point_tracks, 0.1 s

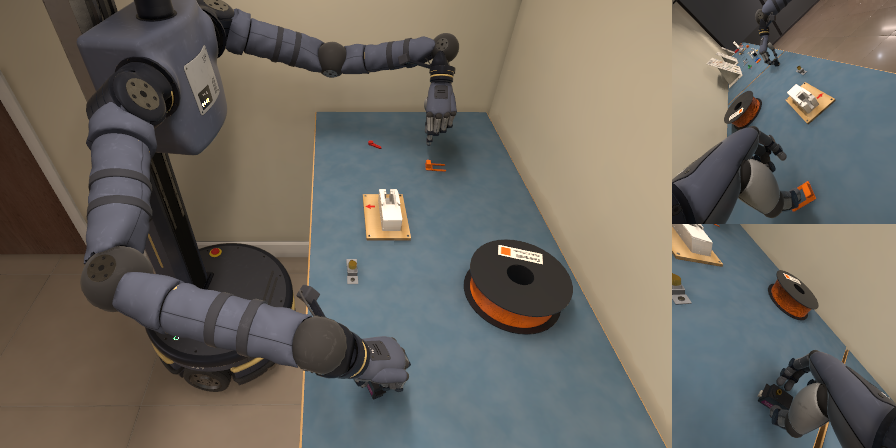R 67 262 720, -1 72 69, 93 -25 28, 28, tips 15 26 124, 24 69 125, 6 69 125, -10 40 66, -21 39 59. L 253 -243 1145, -1 72 69, 10 -69 72, 28, tips 15 -17 124, 15 -76 125, 6 -43 74, -10 -40 66, -22 -39 59. Base. Camera 729, 1 -72 -69
0: (380.0, 338.5, 0.637)
1: (361.4, 380.8, 0.714)
2: (386.8, 370.8, 0.727)
3: (0.015, 0.026, 0.124)
4: (0.024, 0.069, 0.125)
5: (0.006, 0.069, 0.125)
6: (-0.010, 0.040, 0.066)
7: (-0.021, 0.039, 0.059)
10: (435.5, 93.0, 1.062)
11: (427.1, 129.5, 1.162)
12: (428.2, 138.9, 1.128)
13: (0.015, -0.017, 0.124)
14: (0.015, -0.076, 0.125)
15: (0.006, -0.043, 0.074)
16: (-0.010, -0.040, 0.066)
17: (-0.022, -0.039, 0.059)
base: (0.000, 0.000, 0.000)

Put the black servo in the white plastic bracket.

0: (379.9, 338.5, 0.637)
1: (362.5, 380.3, 0.714)
2: (385.5, 371.3, 0.726)
3: (0.015, 0.032, 0.123)
4: (0.024, 0.066, 0.124)
5: (0.006, 0.066, 0.124)
6: (-0.010, 0.040, 0.065)
7: (-0.022, 0.039, 0.058)
15: (0.006, -0.043, 0.075)
16: (-0.010, -0.041, 0.066)
17: (-0.021, -0.039, 0.059)
